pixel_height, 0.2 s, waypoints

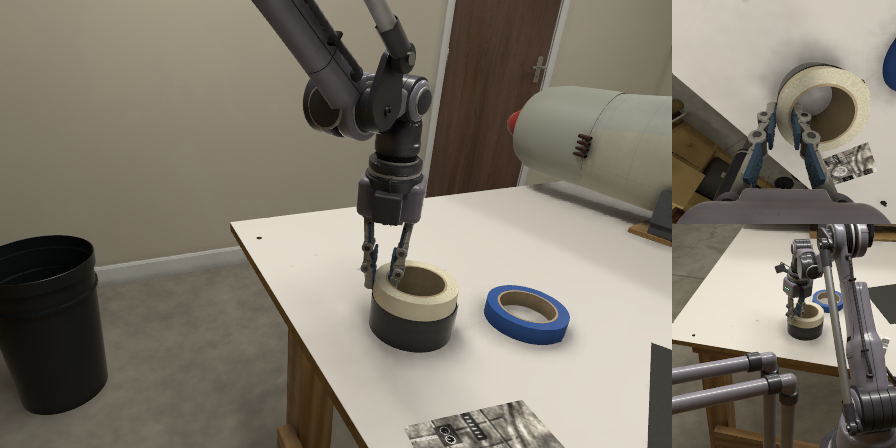R 81 296 507, 1 100 7, 97 0 -25, 17. Camera 368, 2 40 92, 100 -6 0

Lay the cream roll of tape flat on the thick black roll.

R381275071500500500540
